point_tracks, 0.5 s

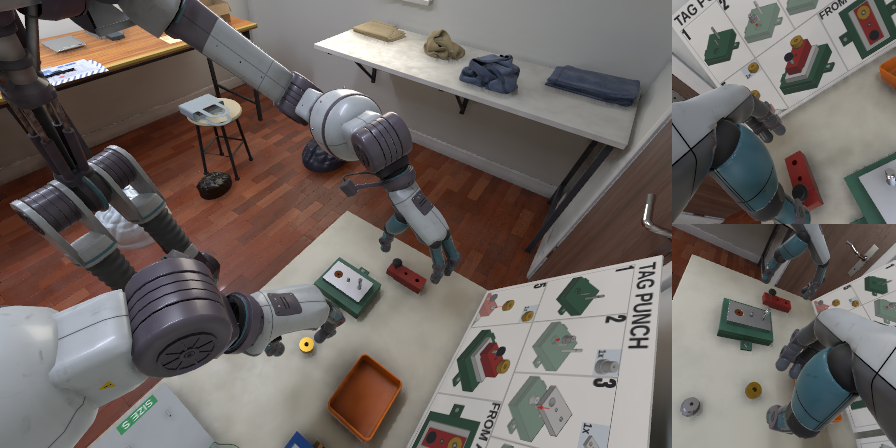R -62 185 510, -3 68 74, 89 -31 33, 47, tips 21 24 153, 34 92 155, 9 92 155. L 157 73 654, -1 69 72, -80 -44 41, 99, tips 21 2 153, 30 -117 155, 6 -118 155. Base. Camera 607, 3 -67 -74
0: (291.5, 300.1, 0.422)
1: (277.0, 345.8, 0.499)
2: (315.7, 327.9, 0.521)
3: (0.021, 0.024, 0.153)
4: (0.034, 0.092, 0.155)
5: (0.009, 0.092, 0.155)
10: (422.6, 217.9, 0.567)
11: (385.7, 244.8, 0.678)
12: (437.0, 272.8, 0.630)
13: (0.021, 0.002, 0.153)
14: (0.030, -0.117, 0.155)
15: (0.006, -0.118, 0.155)
base: (0.000, 0.000, 0.000)

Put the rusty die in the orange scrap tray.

0: (291.7, 300.2, 0.422)
1: (277.2, 345.8, 0.499)
2: (315.8, 327.9, 0.521)
4: (0.033, 0.091, 0.154)
5: (0.009, 0.092, 0.154)
10: (369.1, 213.5, 0.529)
11: (339.8, 242.8, 0.641)
12: (390.3, 272.8, 0.591)
